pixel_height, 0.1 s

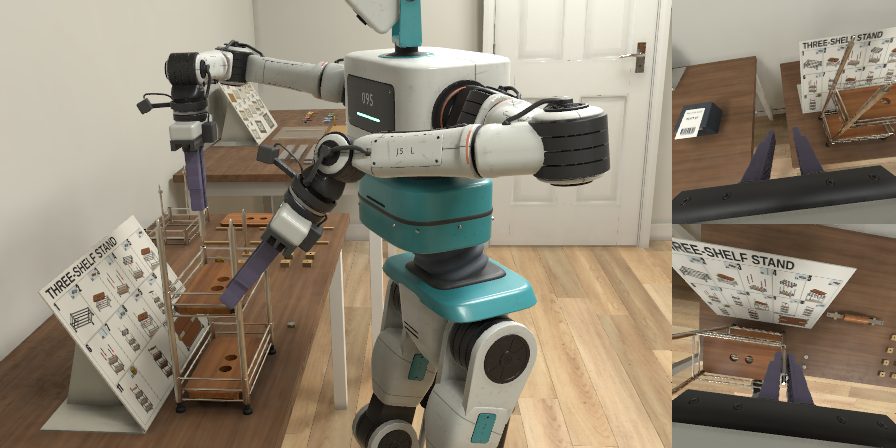R -285 404 1411, 0 100 0, 11 0 99, 11. L -166 425 1008, -64 77 6, 10 0 100, 32. Base. Camera 729, -1 31 95, 100 4 0

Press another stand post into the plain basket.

R197205321500500500489 B500500500
